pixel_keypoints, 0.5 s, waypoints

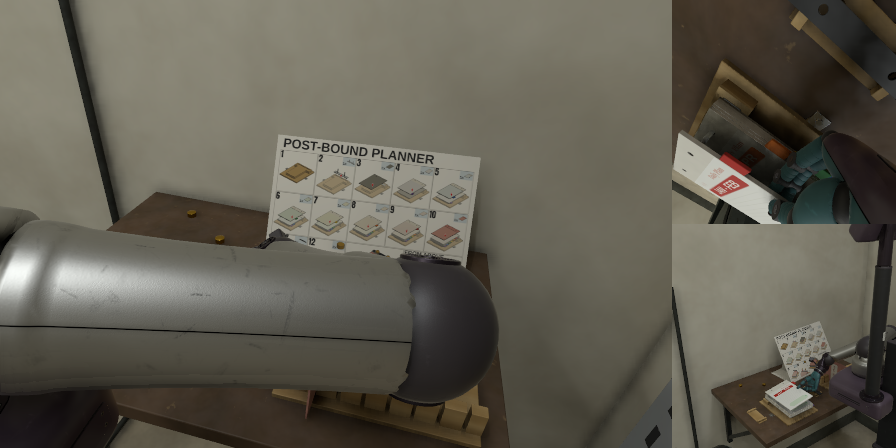R -285 113 720, -97 -16 16, -6 86 51, 0, tips 15 40 124, 24 54 125, 7 54 125, -10 42 56, -22 41 51. Base. Camera 592, 7 -84 -53

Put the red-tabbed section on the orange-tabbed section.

R394616491329597504331610503t503524489i498489495m499490494r500500500l501499501 B500500500
